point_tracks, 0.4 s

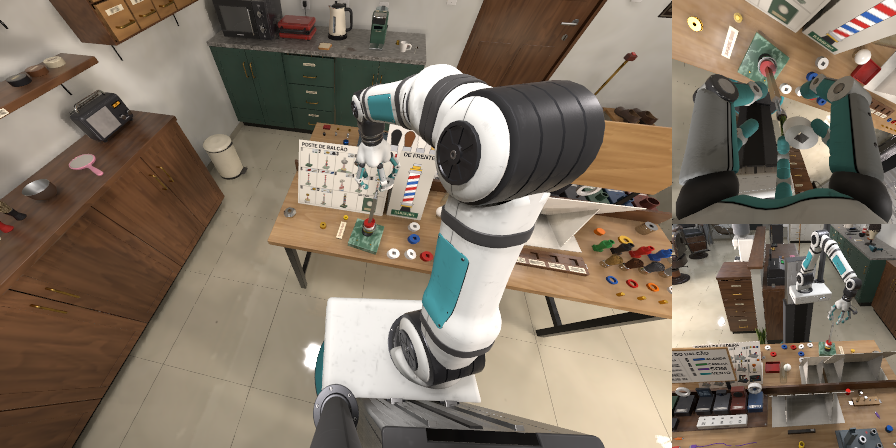R 135 -152 748, 22 56 80, 76 41 -50, 73, tips 0 -44 146, 41 -13 146, 27 36 146, -27 36 146, -42 -13 147. Base. Camera 888, 0 -54 -84
0: (372.4, 147.7, 0.652)
1: (363.9, 173.2, 0.771)
2: (387.6, 181.9, 0.725)
3: (0.000, -0.044, 0.146)
4: (0.041, -0.013, 0.146)
5: (0.027, 0.036, 0.146)
6: (-0.027, 0.036, 0.146)
7: (-0.042, -0.013, 0.147)
base: (0.000, 0.000, 0.000)

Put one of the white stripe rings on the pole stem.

0: (363.0, 150.6, 0.667)
1: (358.2, 176.1, 0.782)
2: (377.3, 183.2, 0.742)
3: (0.000, -0.044, 0.147)
4: (0.041, -0.014, 0.146)
5: (0.012, 0.035, 0.144)
6: (-0.012, 0.034, 0.144)
7: (-0.042, -0.014, 0.147)
